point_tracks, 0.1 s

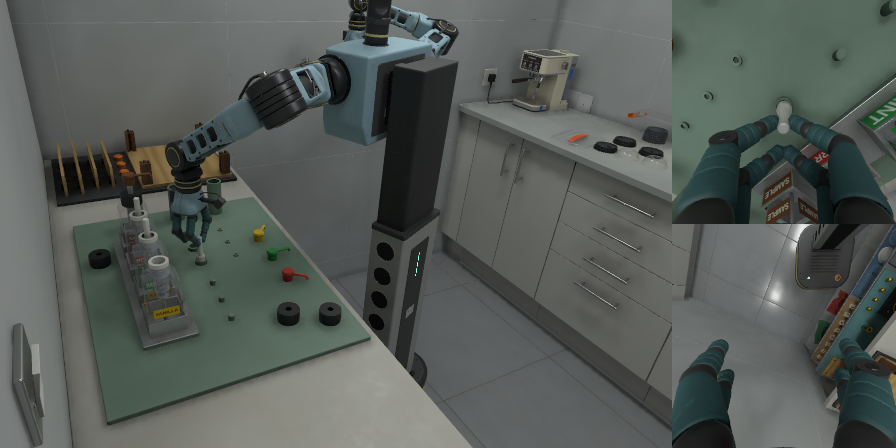R 63 -542 1797, -6 87 48, -60 35 -72, 112, tips 19 -66 131, 19 66 131, -19 66 131, -19 -66 131. L -350 35 1255, -6 88 48, -29 44 -85, 7, tips 19 11 131, 19 -12 131, -19 -6 130, -19 6 130. Base. Camera 736, 6 -87 -48
0: (355.6, 32.5, 1.739)
1: (363.4, 66.0, 1.844)
2: (341.8, 71.2, 1.750)
3: (0.019, -0.066, 0.131)
4: (0.019, 0.066, 0.131)
5: (-0.019, 0.066, 0.131)
6: (-0.019, -0.066, 0.131)
10: (188.2, 193.0, 1.197)
11: (189.0, 239.9, 1.243)
12: (194.8, 234.8, 1.266)
13: (0.019, 0.011, 0.131)
14: (0.019, -0.012, 0.131)
15: (-0.019, -0.006, 0.130)
16: (-0.019, 0.006, 0.130)
base: (0.000, 0.000, 0.000)

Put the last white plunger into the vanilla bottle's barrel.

0: (355.7, 32.5, 1.739)
1: (363.4, 66.0, 1.844)
2: (341.9, 71.2, 1.750)
10: (184.6, 177.4, 1.162)
11: (186.4, 225.5, 1.211)
12: (190.8, 221.8, 1.228)
13: (0.019, 0.003, 0.127)
14: (0.019, 0.001, 0.125)
15: (-0.019, 0.005, 0.125)
16: (-0.019, -0.004, 0.125)
